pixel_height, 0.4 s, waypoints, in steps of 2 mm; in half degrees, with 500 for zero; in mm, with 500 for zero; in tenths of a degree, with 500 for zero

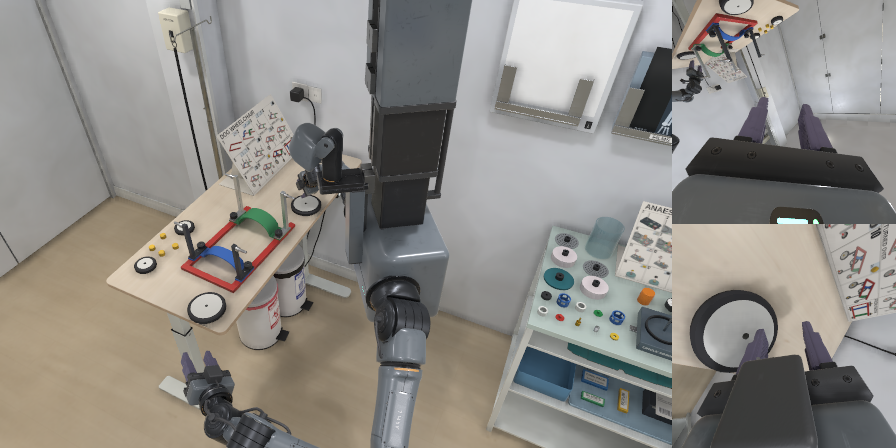R -150 1270 1676, -32 76 57, -37 -65 67, 51. L -334 1008 671, -50 16 85, -80 -45 -39, 44. Base. Camera 2228, 0 66 75, 100 1 0

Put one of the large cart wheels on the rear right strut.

R301193467500500500500 L196358610500500500500 B500500500
